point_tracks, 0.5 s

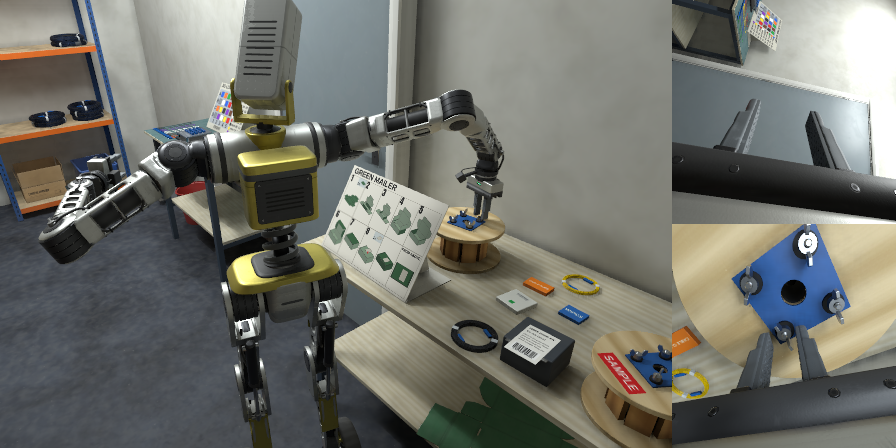R 462 -34 1509, 2 89 45, -43 -40 81, 26. L -673 -180 1466, 7 -45 89, -2 -89 -45, 50. Base. Camera 1620, -2 -89 -46
0: (484.6, 177.2, 1.454)
1: (484.8, 215.2, 1.490)
2: (475.0, 209.7, 1.527)
10: (97.9, 179.3, 1.359)
11: (115.2, 154.1, 1.450)
12: (120.4, 175.5, 1.481)
base: (0.000, 0.000, 0.000)

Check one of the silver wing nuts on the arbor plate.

0: (483.9, 180.3, 1.460)
1: (484.2, 218.1, 1.495)
2: (474.5, 212.5, 1.532)
10: (97.9, 179.4, 1.359)
11: (115.2, 154.2, 1.450)
12: (120.4, 175.5, 1.481)
